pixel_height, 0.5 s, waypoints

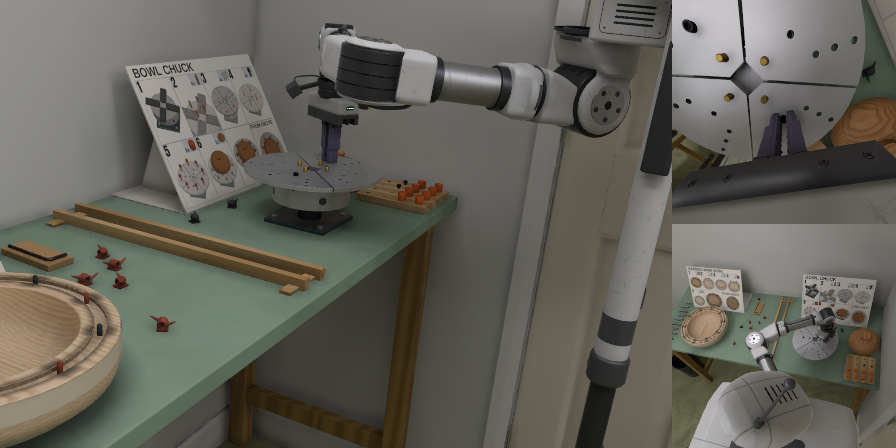R 16 350 1449, 1 100 1, -57 0 82, 9. Base. Camera 468, 3 32 95, 100 -8 0

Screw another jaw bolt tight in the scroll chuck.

R328155120500640501491 B500500500
